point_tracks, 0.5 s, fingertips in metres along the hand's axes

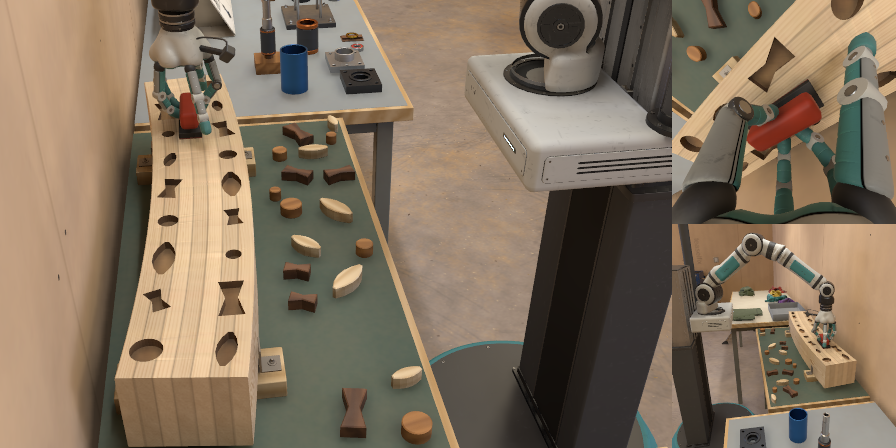R -267 -210 1465, 0 83 56, -99 8 -13, 29, tips 0 -24 146, 100 -33 140, 13 18 146, -13 18 146, -89 -29 145. Base. Camera 826, 0 -83 -56
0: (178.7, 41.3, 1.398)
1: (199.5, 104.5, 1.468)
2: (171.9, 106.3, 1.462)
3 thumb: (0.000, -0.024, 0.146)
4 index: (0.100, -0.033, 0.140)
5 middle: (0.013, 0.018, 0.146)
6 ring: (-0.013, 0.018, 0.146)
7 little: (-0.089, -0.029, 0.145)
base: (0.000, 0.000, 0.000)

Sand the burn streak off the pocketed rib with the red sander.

0: (180.5, 24.1, 1.480)
1: (196.1, 84.9, 1.549)
2: (177.9, 86.0, 1.545)
3 thumb: (0.001, 0.002, 0.131)
5 middle: (0.009, -0.005, 0.134)
6 ring: (-0.012, -0.002, 0.137)
